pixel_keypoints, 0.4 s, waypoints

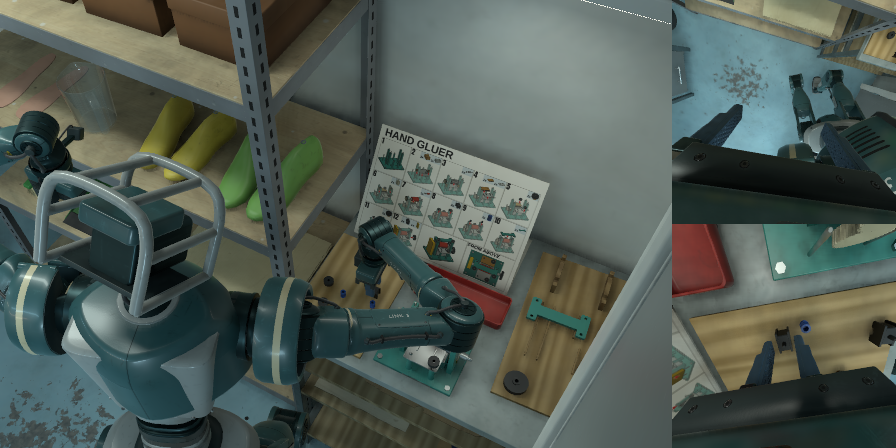R 90 148 1632, 2 61 79, -43 72 -55, 29. L -492 -19 1289, 2 62 78, 88 36 -31, 110. Base. Camera 1421, -2 -62 -79

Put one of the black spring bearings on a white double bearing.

R537552506540584505532606505
